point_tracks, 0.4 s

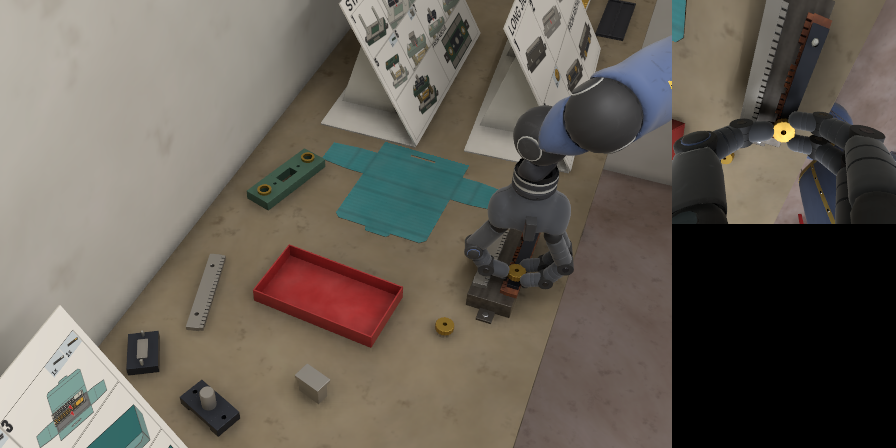R 269 78 1274, 1 72 69, 99 9 -11, 15, tips 0 -23 159, 15 15 160, -15 15 160. Base. Camera 987, -1 -72 -69
0: (526.7, 216.3, 1.192)
1: (503.3, 273.8, 1.276)
2: (527.1, 276.1, 1.272)
3: (0.000, -0.023, 0.159)
4: (0.015, 0.015, 0.160)
5: (-0.015, 0.015, 0.160)
base: (0.000, 0.000, 0.000)

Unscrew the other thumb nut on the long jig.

0: (527.0, 216.7, 1.191)
1: (510.2, 277.8, 1.270)
2: (521.0, 272.8, 1.277)
3: (0.000, -0.012, 0.153)
4: (0.015, 0.006, 0.156)
5: (-0.015, 0.007, 0.156)
